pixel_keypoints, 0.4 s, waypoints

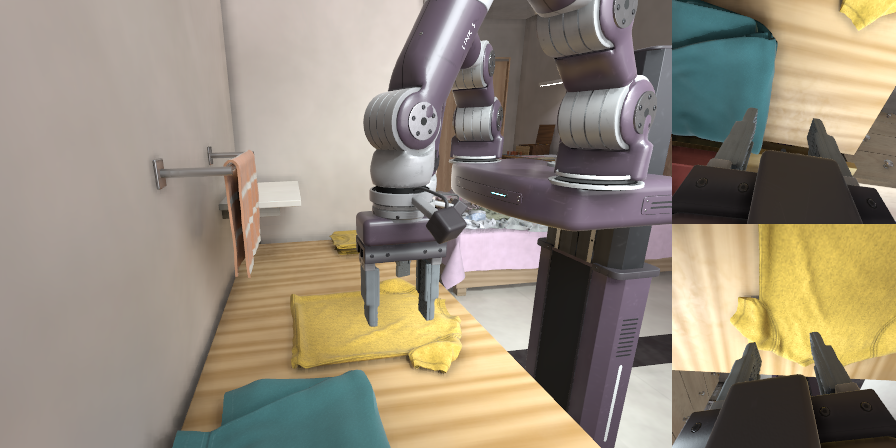R 148 102 693, 3 96 28, -39 -24 89, 58. L 78 106 444, 3 96 27, 99 -7 13, 60. Base. Camera 1212, -3 -96 -26

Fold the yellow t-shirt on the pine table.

R601552413603665406593630424 L571495431601638437535649435 B500500500
